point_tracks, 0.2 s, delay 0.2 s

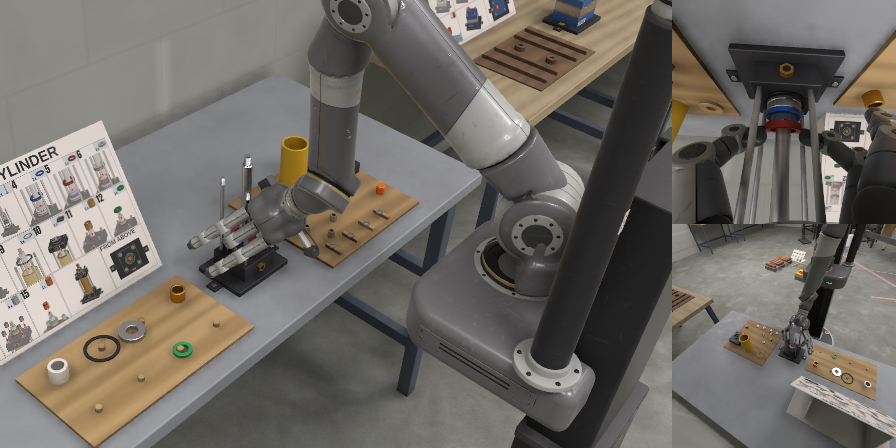R -174 13 1608, -59 28 75, -62 44 -65, 39, tips 0 -33 158, 30 109 168, 0 29 160, -30 109 168. Base. Camera 1101, 10 -78 -62
0: (277.6, 211.4, 1.517)
1: (254.0, 223.3, 1.627)
2: (232.8, 237.0, 1.589)
3: (0.000, -0.033, 0.158)
4: (0.030, 0.109, 0.168)
5: (0.000, 0.029, 0.160)
6: (-0.030, 0.109, 0.168)
base: (0.000, 0.000, 0.000)

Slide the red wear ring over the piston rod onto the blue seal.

0: (278.9, 213.9, 1.518)
1: (252.6, 227.2, 1.622)
2: (236.8, 237.5, 1.594)
3: (0.000, -0.031, 0.157)
4: (0.030, 0.109, 0.169)
5: (0.000, 0.024, 0.158)
